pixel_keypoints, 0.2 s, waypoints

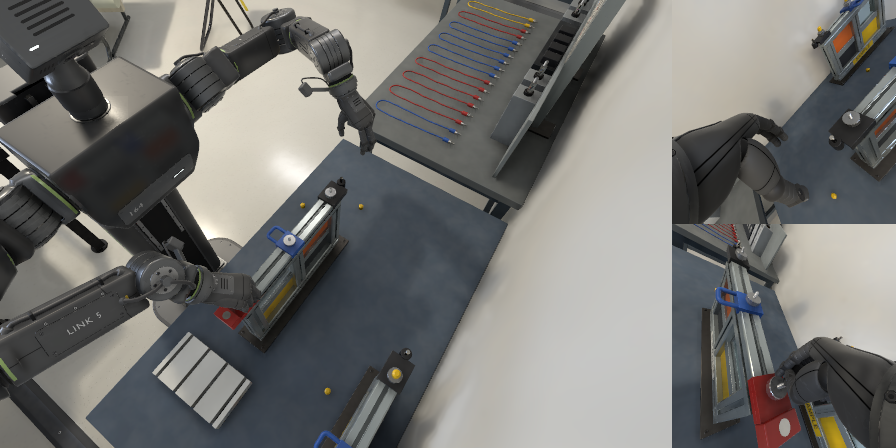R -190 146 713, -3 51 86, 99 -12 10, 0, tips 10 54 91, 18 54 106, 3 52 106, -8 34 55, -18 33 50. L 41 -198 844, -3 51 86, -72 -61 34, 62, tips 13 -2 104, 20 -76 105, 5 -77 105, -8 -33 56, -18 -33 50. Base. Camera 965, 2 -51 -86

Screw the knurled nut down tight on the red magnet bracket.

R390573500399608500409606500t506493508i499484494m500494498l500500500 L519313499503362499529389499t500501500m500500500r500500500l500500500 B500500500
